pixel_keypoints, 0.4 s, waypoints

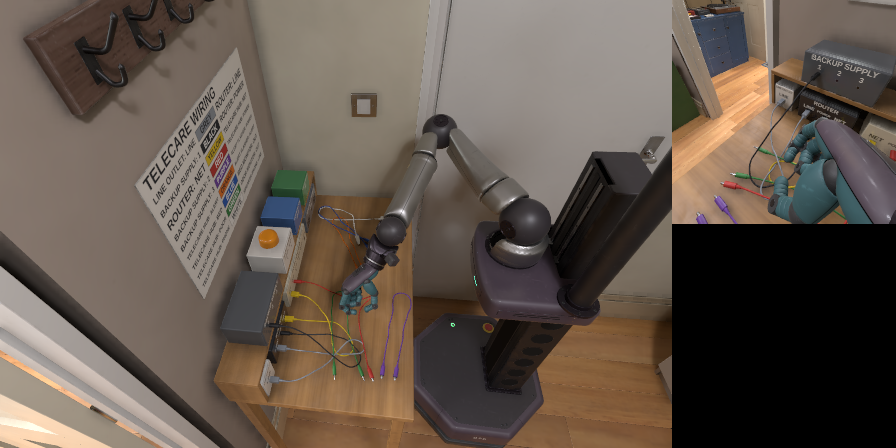R 67 241 1000, 17 95 25, -98 19 -6, 9, tips 17 30 107, 18 64 108, 7 43 74, -10 40 66, -21 39 60. Base. Camera 1845, -6 -68 -73

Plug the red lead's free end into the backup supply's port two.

R535624443561676441550689432t500499500i500501500m500501499r500500500l500500500 B500500500
